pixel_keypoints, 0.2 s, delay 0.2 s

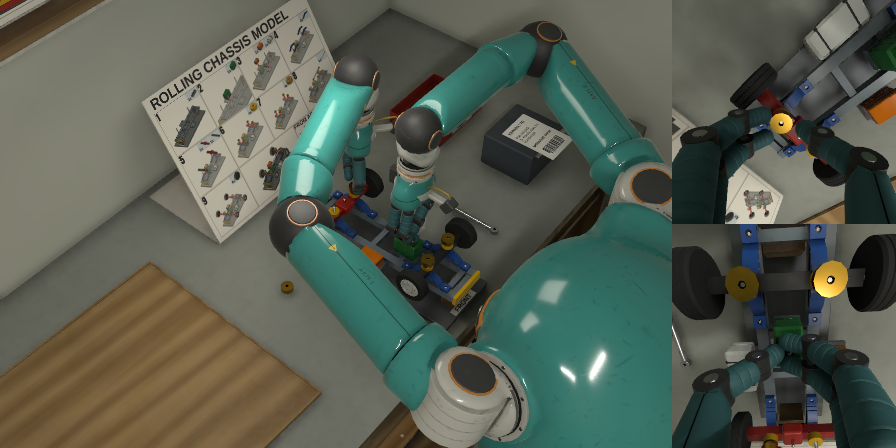R 128 14 1615, 1 67 74, -62 59 -52, 0, tips 0 -8 144, 12 4 143, -12 4 143. L 36 -78 1670, 1 67 74, 11 74 -67, 20, tips 0 19 145, 12 -20 147, -12 -17 147. Base. Camera 1315, -1 -67 -74

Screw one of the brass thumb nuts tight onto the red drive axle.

R576443503576510502569521502t500502500i500504502m500504502 L519357500529440502509424498t500503500i500499500m500495500 B500500500
